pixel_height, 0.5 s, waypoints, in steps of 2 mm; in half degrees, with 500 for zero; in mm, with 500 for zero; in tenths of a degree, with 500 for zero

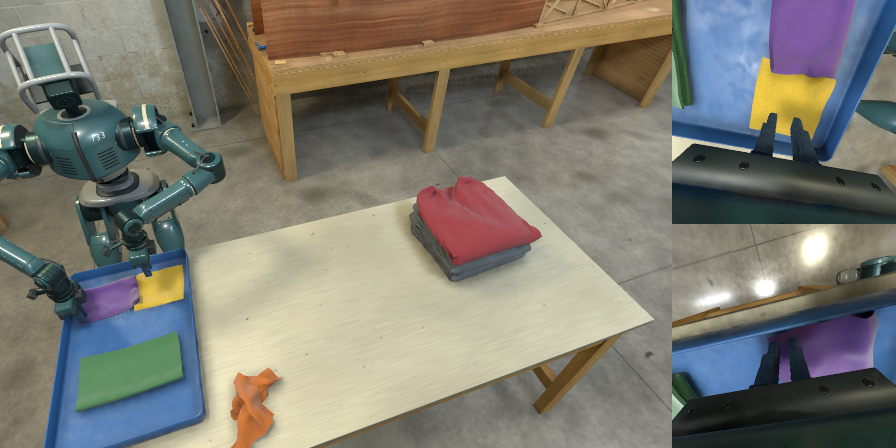R -809 1117 717, 0 100 1, -32 -1 95, 14. L -604 1018 827, -5 100 -2, -32 0 95, 21. Base. Camera 1938, 0 70 71, 100 0 0

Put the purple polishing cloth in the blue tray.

R082315409500500500494 L147269461500500500501 B500500500
